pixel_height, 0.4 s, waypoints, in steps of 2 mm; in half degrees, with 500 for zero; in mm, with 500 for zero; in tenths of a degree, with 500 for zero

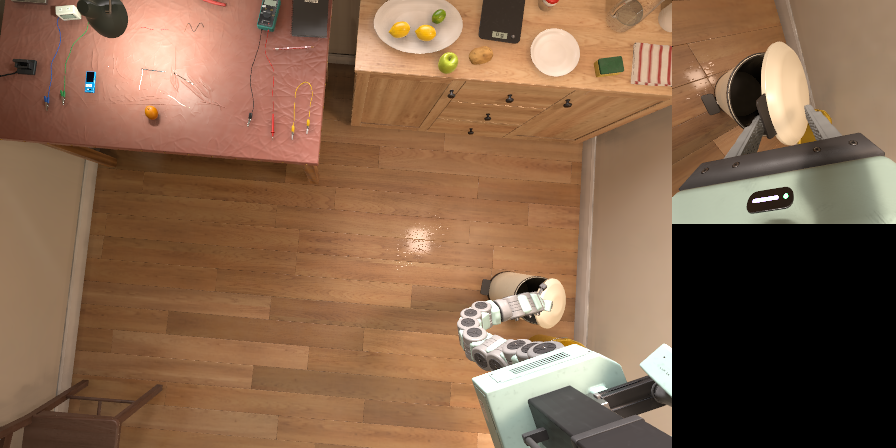R 963 1742 -277, 59 80 -13, 78 -60 -17, 70. Base. Camera 2251, 0 100 6, 100 0 0

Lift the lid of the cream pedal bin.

R565307290504500516472 B500500500
